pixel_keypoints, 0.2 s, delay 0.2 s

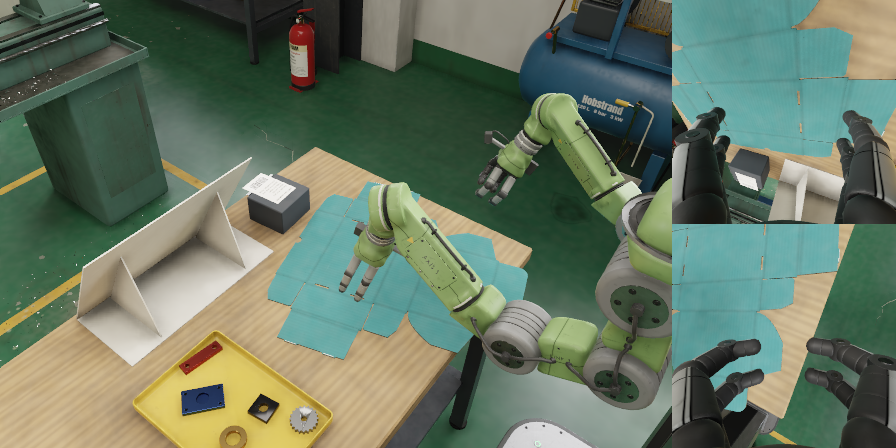R 358 -73 1425, -48 68 55, 28 -48 83, 44, tips 18 -30 131, 18 30 130, -18 30 130, -18 -30 130. L 67 84 1238, -11 45 89, -50 74 -44, 126, tips 18 74 147, 18 -74 147, -18 -74 147, -18 74 147. Base. Camera 1018, 0 -74 -67

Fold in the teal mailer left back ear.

R676403503645465505645449501t500500500i500500500m500500500r500500500 L540526504i500500500m500500500r500500500 B500500500
